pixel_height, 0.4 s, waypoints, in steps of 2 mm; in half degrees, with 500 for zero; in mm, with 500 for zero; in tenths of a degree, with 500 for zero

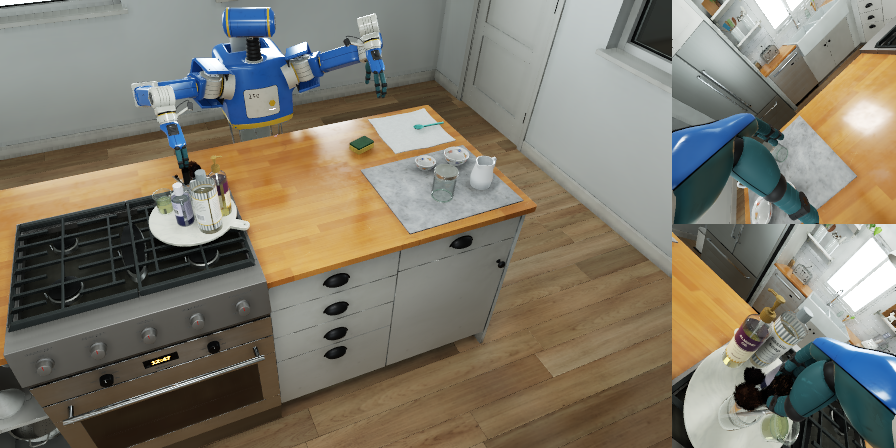R -515 1004 1443, 1 100 0, 38 0 -93, 21, tips 15 28 124, 22 65 126, 4 63 125. L 149 889 1770, 0 100 0, -37 0 93, 96, tips 15 12 123, 21 -106 124, 4 -106 125. Base. Camera 2147, 1 67 75, 100 -1 0

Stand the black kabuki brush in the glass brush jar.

R184167558500500500485t501509498i499493498m500498499 L373087629 B500500500
